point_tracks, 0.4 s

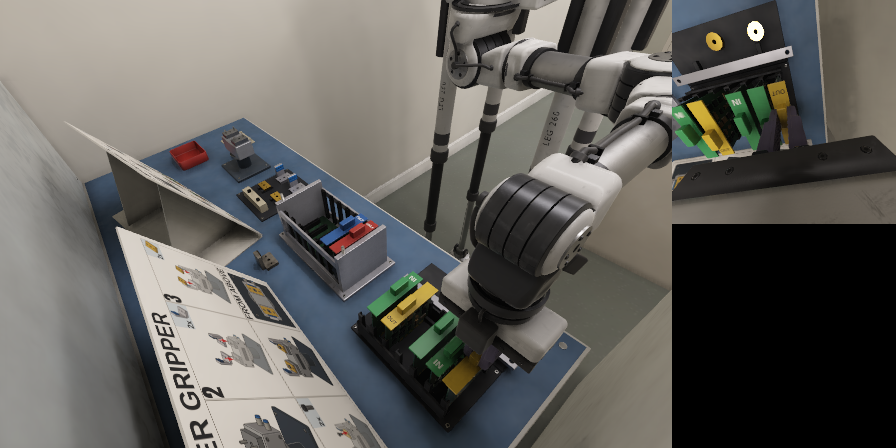R 181 162 415, 12 72 68, 60 49 -63, 11. Base. Camera 535, -12 -72 -68
0: (500.2, 296.9, 0.334)
1: (468.4, 342.6, 0.425)
2: (490.1, 360.8, 0.406)
base: (0.000, 0.000, 0.000)

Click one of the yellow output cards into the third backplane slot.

0: (510.9, 271.1, 0.305)
1: (478.3, 329.2, 0.393)
2: (493.6, 341.3, 0.381)
